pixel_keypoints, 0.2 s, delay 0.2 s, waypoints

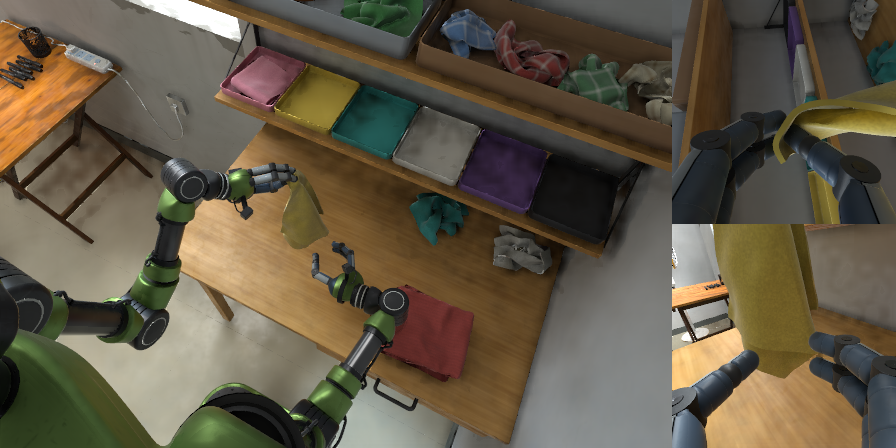R -25 78 1153, -45 -67 58, 89 -39 24, 40, tips 0 -29 145, 12 28 146, -12 28 147. L -108 -110 999, 95 -21 23, -14 37 92, 0, tips 0 7 146, 12 -6 147, -12 -5 148. Base. Camera 2017, 1 -50 -86

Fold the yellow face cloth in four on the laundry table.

R511593500479550499501534501t500499500i500500500m500501500 Lt500482491i500514494m500516492 B500500500
